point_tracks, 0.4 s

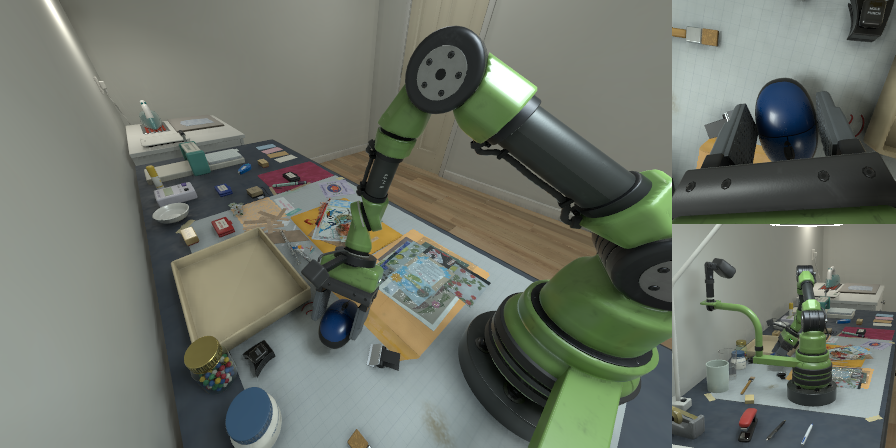R 3 159 376, -26 96 10, -89 -27 37, 59. Camera 421, 0 -80 -60
0: (355.8, 249.6, 0.365)
1: (358.8, 328.1, 0.361)
2: (316.6, 307.7, 0.391)

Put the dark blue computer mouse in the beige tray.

0: (310.4, 234.7, 0.365)
1: (294.9, 309.6, 0.366)
2: (272.5, 283.6, 0.408)
